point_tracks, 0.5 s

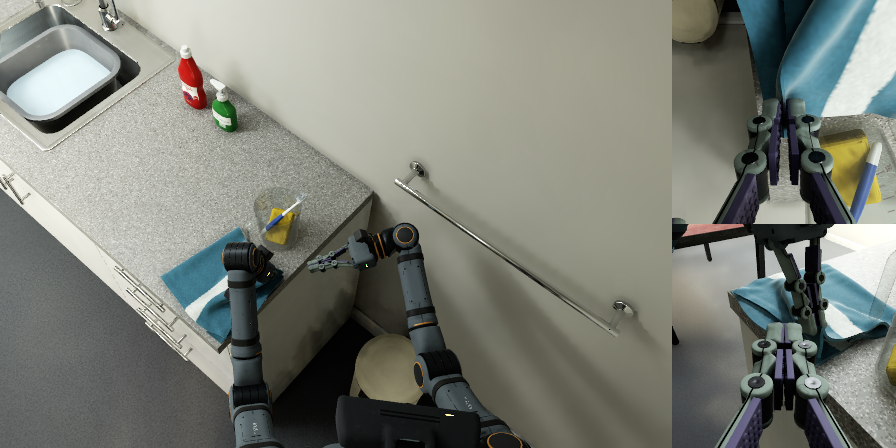R -50 102 1554, -96 29 3, -24 -84 49, 0. L -168 122 1603, 17 22 96, -78 -56 27, 3. Camera 1505, 5 -51 -86
0: (361.5, 250.5, 1.550)
1: (315.3, 268.4, 1.549)
2: (313.4, 261.2, 1.559)
10: (254.2, 264.1, 1.488)
11: (264.8, 268.8, 1.607)
12: (271.8, 274.1, 1.600)

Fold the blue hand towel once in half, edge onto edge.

0: (361.6, 250.5, 1.550)
1: (315.3, 268.3, 1.549)
2: (313.5, 261.1, 1.559)
10: (256.7, 262.5, 1.510)
11: (265.1, 271.2, 1.627)
12: (271.3, 275.8, 1.621)
